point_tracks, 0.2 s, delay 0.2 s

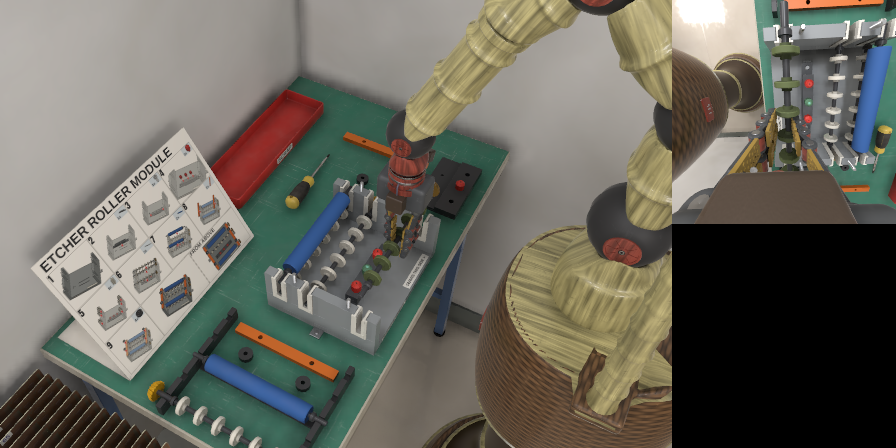R 122 32 1364, 0 65 76, -87 -37 32, 21. Base. Camera 1232, 0 -65 -76
0: (403.0, 197.5, 1.272)
1: (408.1, 243.7, 1.357)
2: (388.8, 235.5, 1.370)
base: (0.000, 0.000, 0.000)

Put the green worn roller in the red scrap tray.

0: (388.4, 170.9, 1.314)
1: (390.8, 215.8, 1.402)
2: (377.1, 210.0, 1.411)
